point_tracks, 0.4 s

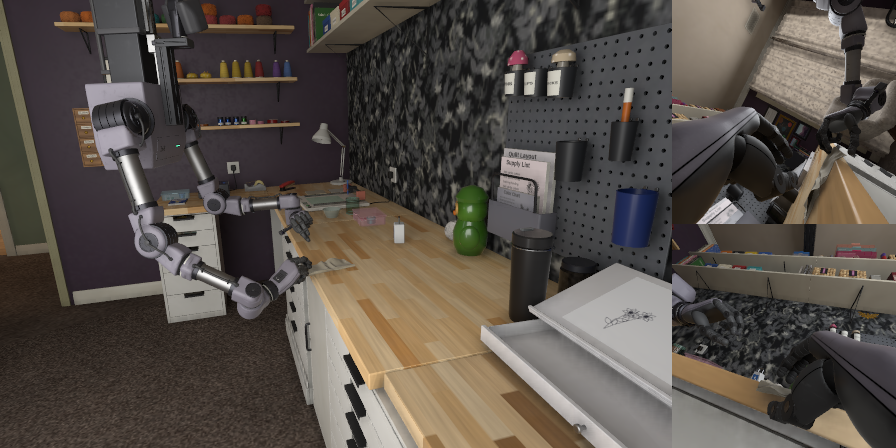R -107 160 1341, 62 14 78, 35 -93 -11, 34, tips 15 23 125, 23 71 125, 5 71 125, -11 40 66, -27 38 60. L -109 45 1482, 50 65 -57, 20 55 81, 19, tips 15 -30 124, 22 -63 126, 5 -64 125, -11 -40 66, -27 -38 59. Base. Camera 495, -4 -97 -26
0: (276.5, 269.5, 1.248)
1: (300.2, 278.6, 1.344)
2: (305.6, 263.8, 1.338)
3: (0.015, 0.023, 0.125)
4: (0.023, 0.071, 0.125)
5: (0.005, 0.071, 0.125)
6: (-0.011, 0.040, 0.066)
7: (-0.027, 0.038, 0.060)
10: (290.9, 214.5, 1.550)
11: (306.6, 238.1, 1.497)
12: (303.9, 232.5, 1.466)
13: (0.015, -0.030, 0.124)
14: (0.022, -0.063, 0.126)
15: (0.005, -0.064, 0.125)
16: (-0.011, -0.040, 0.066)
17: (-0.027, -0.038, 0.059)
base: (0.000, 0.000, 0.000)

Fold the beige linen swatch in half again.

0: (281.0, 266.9, 1.249)
1: (304.3, 276.2, 1.345)
2: (309.8, 261.4, 1.339)
3: (0.015, 0.022, 0.125)
4: (0.022, 0.071, 0.125)
6: (-0.012, 0.040, 0.065)
7: (-0.027, 0.037, 0.060)
10: (290.9, 214.5, 1.550)
11: (306.6, 238.1, 1.497)
12: (303.8, 232.5, 1.466)
13: (0.015, -0.031, 0.124)
16: (-0.012, -0.040, 0.065)
